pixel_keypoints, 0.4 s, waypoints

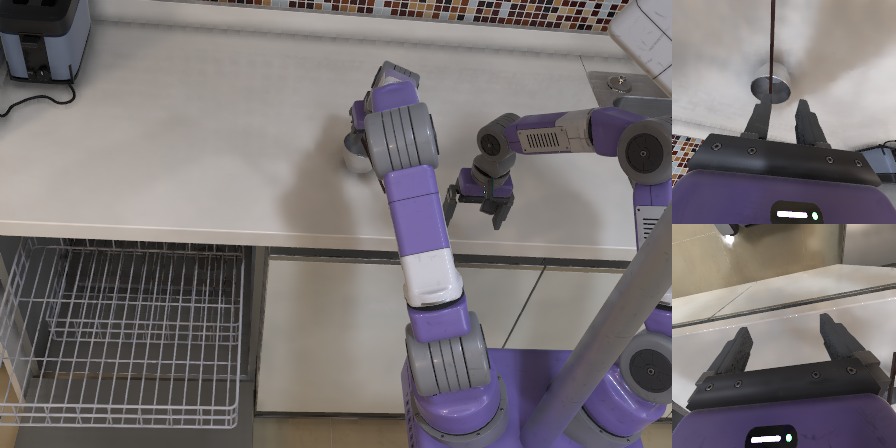R 269 -8 1532, -12 65 75, -99 -4 -12, 94. L 60 -177 1558, -20 29 94, -97 10 -23, 35. Camera 2052, 12 -66 -75

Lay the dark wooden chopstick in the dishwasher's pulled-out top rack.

R649430500 L549324536521355535542351534
